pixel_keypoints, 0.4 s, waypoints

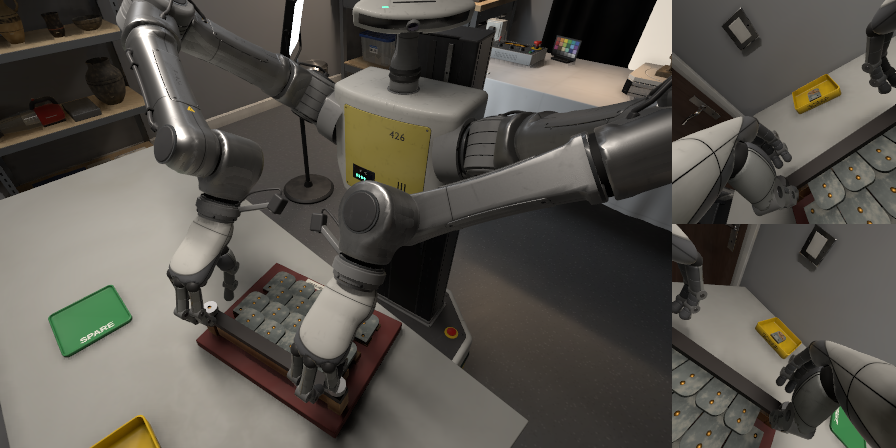R -190 130 615, 4 77 64, -54 55 -63, 33, tips 15 26 134, 26 76 136, 6 75 136, -11 43 72. L -18 201 529, 2 77 64, 54 -55 64, 34, tips 15 -26 134, 25 -76 135, 7 -76 135, -11 -44 71. Base. Camera 589, -4 -77 -64

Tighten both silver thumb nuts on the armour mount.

R364549515395609516369646512t500500500i500500500m500500500r500500500 L482643515497696515473745511t499500500i500501500m500501500r500500500
